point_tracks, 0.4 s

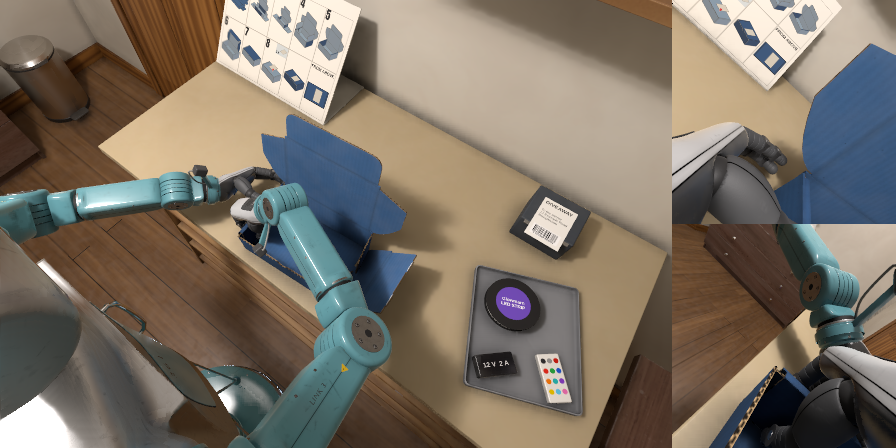R -190 17 919, -1 49 87, -82 -50 27, 7, tips 15 31 124, 21 53 125, 3 53 125. L -134 -73 930, 93 38 1, -25 63 -73, 85, tips 23 4 124, 21 -96 126, 4 -96 125. Base. Camera 833, 1 -49 -87
0: (242.4, 202.8, 0.814)
1: (257.0, 233.5, 0.915)
2: (248.0, 227.6, 0.922)
3: (0.015, 0.031, 0.124)
4: (0.021, 0.053, 0.125)
5: (0.003, 0.053, 0.125)
10: (229.7, 172.1, 0.929)
11: (269.1, 205.1, 0.891)
12: (285.3, 179.2, 0.968)
13: (0.023, 0.004, 0.124)
14: (0.021, -0.096, 0.126)
15: (0.004, -0.096, 0.125)
base: (0.000, 0.000, 0.000)

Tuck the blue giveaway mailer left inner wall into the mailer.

0: (238.5, 189.6, 0.774)
1: (256.2, 224.7, 0.873)
2: (242.9, 216.1, 0.884)
3: (0.015, 0.025, 0.124)
4: (0.021, 0.060, 0.125)
5: (0.003, 0.060, 0.126)
10: (229.2, 171.9, 0.928)
11: (270.6, 202.8, 0.901)
12: (283.3, 181.0, 0.962)
13: (-0.007, -0.016, 0.122)
14: (0.021, -0.095, 0.126)
